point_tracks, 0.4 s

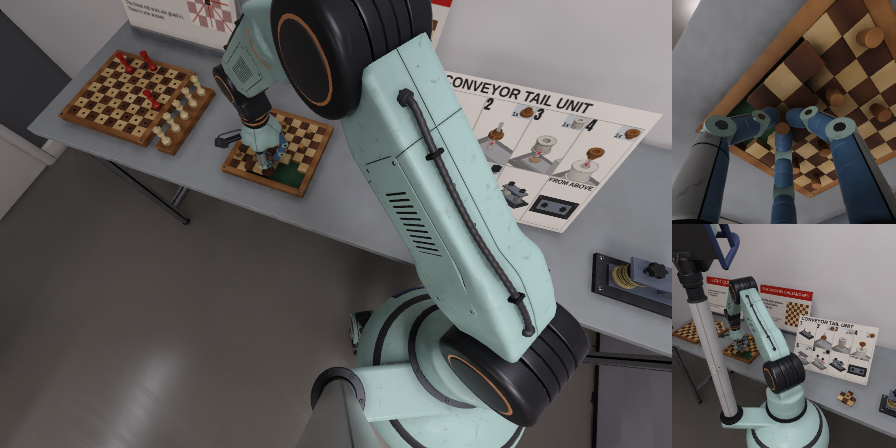R -172 -172 753, -1 36 93, 8 -93 36, 9, tips 0 -14 146, 9 5 146, -12 6 146. Base. Head -5 69. Camera 695, 0 -36 -93
0: (258.2, 126.6, 0.641)
1: (268.3, 162.1, 0.748)
2: (270.1, 152.6, 0.758)
3: (0.000, -0.014, 0.146)
4: (0.009, 0.005, 0.146)
5: (-0.012, 0.006, 0.146)
base: (0.000, 0.000, 0.000)
head: (-0.089, 1.200)

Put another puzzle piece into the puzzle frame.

0: (258.5, 127.4, 0.643)
1: (268.8, 161.1, 0.752)
2: (270.0, 154.6, 0.759)
3: (0.000, -0.004, 0.142)
4: (-0.003, -0.001, 0.138)
5: (0.001, -0.001, 0.139)
base: (0.000, 0.000, -0.001)
